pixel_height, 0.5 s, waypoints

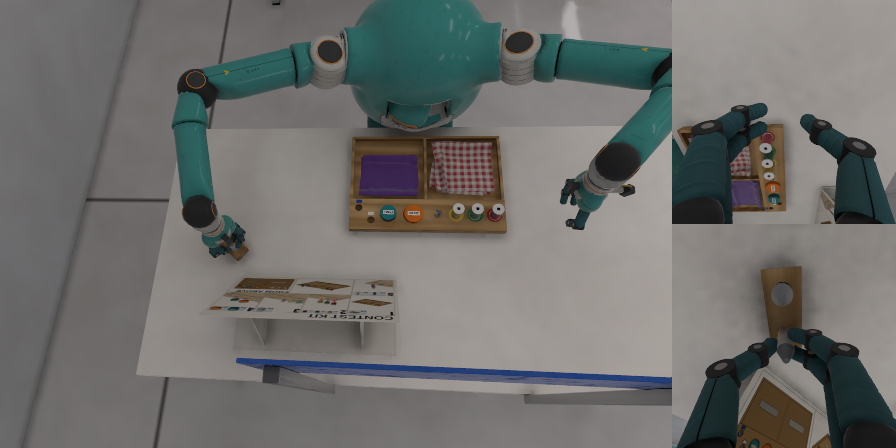R -389 1157 394, 0 100 0, 68 0 74, 9, tips 0 -14 145, 12 12 147, -12 11 147. L 446 1042 413, 0 100 0, -13 0 -99, 36, tips 0 27 146, 12 -26 147, -12 -27 146. Base. Camera 1216, -9 93 36, 100 9 0

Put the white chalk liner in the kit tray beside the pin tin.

R228242077500500500491t500508497i500493498m500494498 L569210174500500500501t500500500i500499500m500500500
